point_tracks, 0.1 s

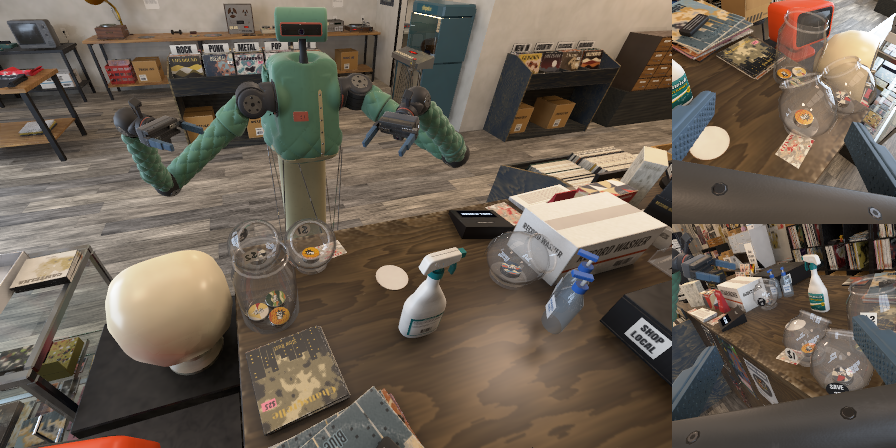R -442 -251 898, 92 31 -24, -38 60 -70, 110. L 138 -225 892, -54 77 -34, -79 -34 50, 110. Camera 717, 1 -77 -63
0: (152.2, 127.8, 0.927)
1: (199.4, 128.7, 0.943)
2: (167.0, 146.7, 0.852)
10: (401.8, 118.7, 0.932)
11: (363.6, 141.1, 0.925)
12: (402.6, 150.7, 0.859)

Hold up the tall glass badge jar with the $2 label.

0: (152.1, 127.8, 0.927)
1: (199.4, 128.7, 0.943)
2: (166.9, 146.7, 0.852)
10: (389.6, 124.2, 0.899)
11: (353.4, 150.9, 0.890)
12: (391.0, 159.6, 0.835)
